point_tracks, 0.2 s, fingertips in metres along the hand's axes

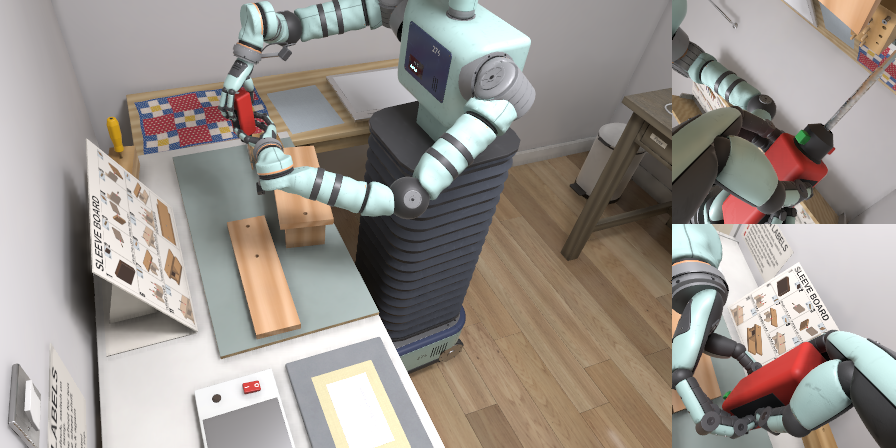R -220 -260 1213, 1 72 70, -63 54 -55, 36, tips 13 16 104, 17 64 105, 3 64 105. L -216 -232 1236, -83 -42 37, -56 60 -57, 36, tips 13 -17 104, 19 -66 107, 2 -65 105. Base. Camera 1867, 5 -71 -70
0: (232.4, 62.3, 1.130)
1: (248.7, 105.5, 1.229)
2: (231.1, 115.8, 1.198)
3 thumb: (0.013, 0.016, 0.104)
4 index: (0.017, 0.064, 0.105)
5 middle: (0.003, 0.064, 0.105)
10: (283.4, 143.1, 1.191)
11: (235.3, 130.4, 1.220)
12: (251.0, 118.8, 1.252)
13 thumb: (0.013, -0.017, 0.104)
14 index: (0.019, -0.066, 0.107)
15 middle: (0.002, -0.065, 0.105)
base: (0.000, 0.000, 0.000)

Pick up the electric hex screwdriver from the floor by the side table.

0: (232.0, 62.0, 1.130)
1: (246.0, 106.7, 1.224)
2: (233.1, 114.2, 1.202)
3 thumb: (0.019, 0.064, 0.078)
4 index: (0.016, 0.035, 0.095)
5 middle: (0.004, 0.040, 0.096)
10: (283.8, 142.6, 1.191)
11: (237.9, 128.2, 1.225)
12: (249.2, 119.9, 1.248)
13 thumb: (0.015, -0.060, 0.082)
14 index: (0.018, -0.047, 0.104)
15 middle: (0.004, -0.037, 0.092)
